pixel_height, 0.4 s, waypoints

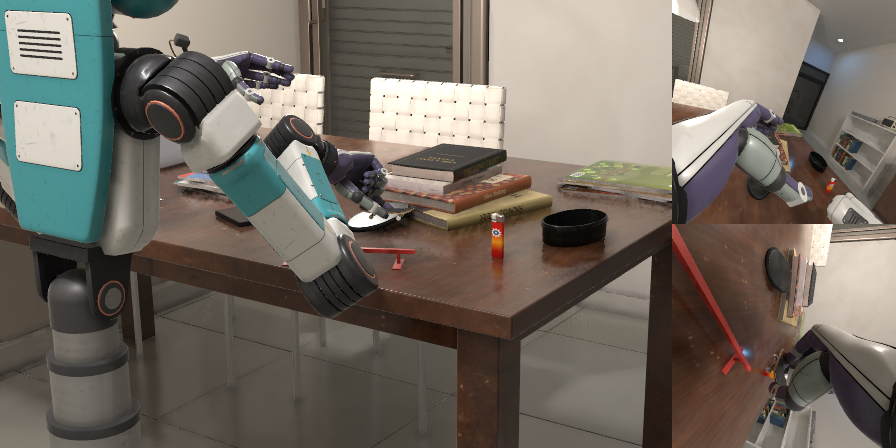R 71 504 1903, 74 64 -21, 27 0 96, 8, tips 15 26 122, 15 66 123, 7 32 71, -8 29 64, -17 31 56. L -124 303 2058, 85 40 -34, -47 31 -83, 93, tips 15 10 122, 21 -103 119, 4 -105 123, -13 -106 119, -28 -102 98. Camera 611, -1 27 96, 100 3 0

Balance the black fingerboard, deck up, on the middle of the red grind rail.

R344219082499492500492t501510497i501492498m500500500r500500498l501499501 L272083309
